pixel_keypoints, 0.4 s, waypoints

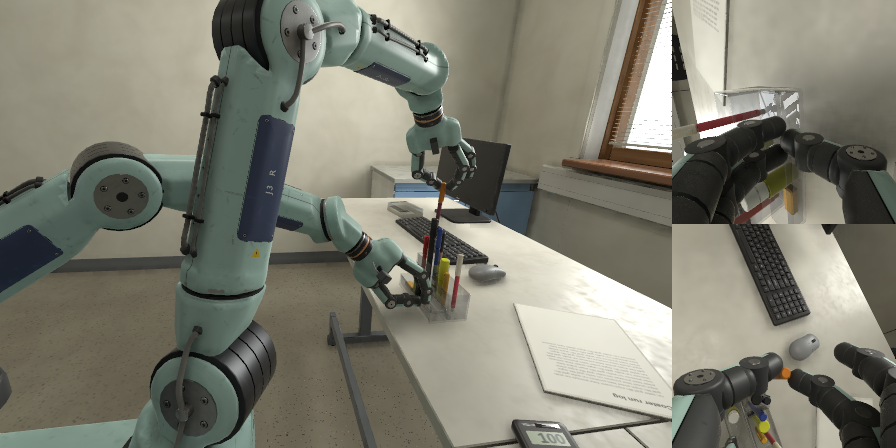R 257 -104 838, 36 64 68, 93 -17 -33, 27, tips 0 -12 176, 15 59 181, -15 15 177. L 182 163 780, 71 61 34, -68 73 10, 0, tips 0 8 176, 15 -7 178, -15 -7 178. Camera 426, 3 -95 -30

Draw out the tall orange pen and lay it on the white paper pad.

R597366504599427500613423506t500504498i500500500m500495498 L544564502576614502583606502t500499500i500504499m500504499
